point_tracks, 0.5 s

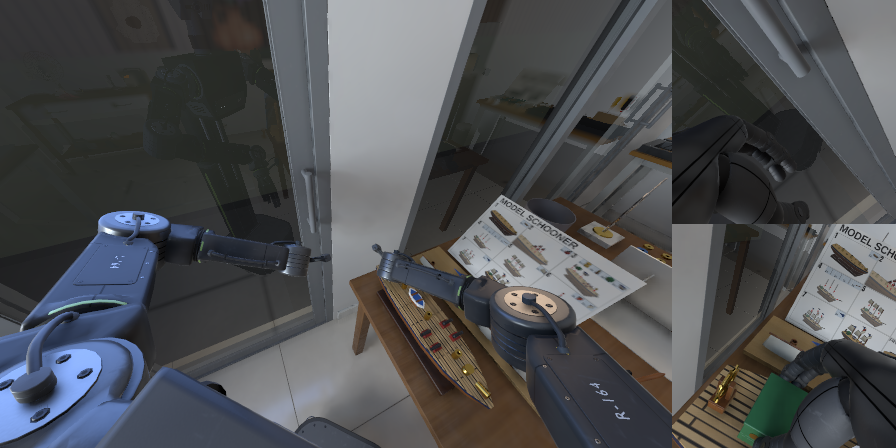R 213 162 769, -11 50 86, 92 -29 28, 45, tips 13 11 104, 20 69 105, 5 69 105, -8 36 47, -18 36 42. L -113 132 720, 4 67 75, 37 68 -63, 26, tips 12 -21 104, 20 -59 106, 6 -59 105, -8 -34 55, -18 -33 50. Base. Camera 1517, 0 -72 -69
0: (410.8, 257.4, 0.666)
1: (388.9, 273.5, 0.760)
2: (404.8, 267.0, 0.778)
3: (0.013, 0.011, 0.104)
4: (0.020, 0.069, 0.105)
5: (0.005, 0.069, 0.105)
6: (-0.008, 0.036, 0.047)
7: (-0.018, 0.036, 0.042)
10: (293.2, 241.6, 0.631)
11: (301.9, 269.9, 0.706)
12: (298.1, 258.6, 0.734)
13: (0.012, -0.021, 0.104)
14: (0.020, -0.059, 0.106)
15: (0.006, -0.059, 0.105)
16: (-0.008, -0.034, 0.055)
17: (-0.018, -0.033, 0.050)
base: (0.000, 0.000, 0.000)

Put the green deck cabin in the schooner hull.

0: (409.8, 259.6, 0.674)
1: (390.3, 274.6, 0.770)
2: (402.6, 269.5, 0.784)
3: (0.014, 0.028, 0.101)
4: (0.019, 0.060, 0.105)
5: (0.006, 0.062, 0.104)
6: (-0.009, 0.036, 0.047)
7: (-0.018, 0.035, 0.043)
10: (293.3, 241.6, 0.631)
11: (302.0, 269.9, 0.706)
12: (298.1, 258.6, 0.734)
16: (-0.008, -0.034, 0.054)
